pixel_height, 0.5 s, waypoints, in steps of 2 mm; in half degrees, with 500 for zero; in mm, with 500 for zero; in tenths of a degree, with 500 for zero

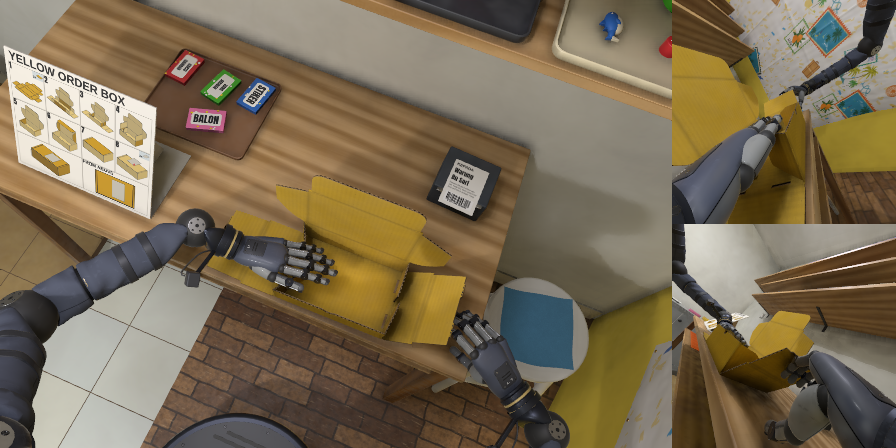R 294 962 191, -47 61 64, -37 -79 49, 62, tips 15 8 125, 21 85 125, 4 85 125, -13 86 122, -28 88 109. L -18 1005 299, 48 82 -31, -85 52 6, 28, tips 51 -105 74, 27 -144 97, 4 -153 102, -18 -145 97, -40 -123 85. Base. Camera 1812, 7 91 40, 100 -8 0

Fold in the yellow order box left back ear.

R438324440500483501505t500498500i500502500m500502500r500502500l500503500 L288285396494498503501t498500502i500500500m500500500r500500500l493506505 B500500500
